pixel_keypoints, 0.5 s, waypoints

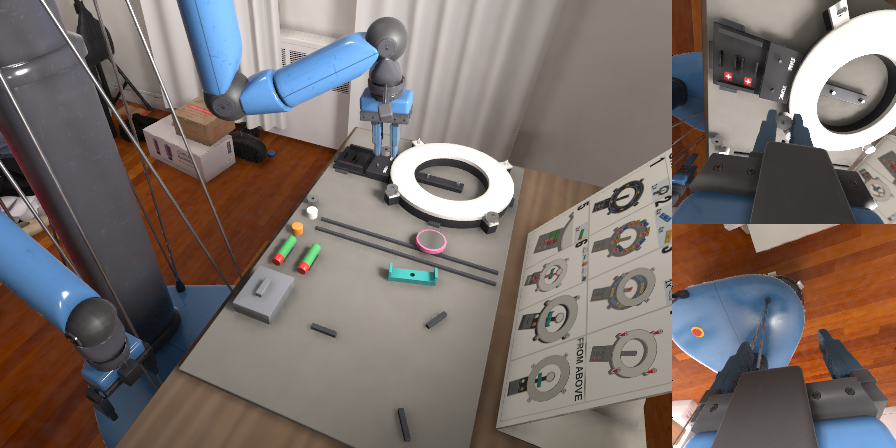R -392 317 872, -3 73 69, -47 60 -65, 94. L 105 -158 948, 7 74 67, 96 14 -26, 23. Base. Camera 1393, 3 -73 -69

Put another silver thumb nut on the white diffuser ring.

L584276576583352577574351568 B500500500
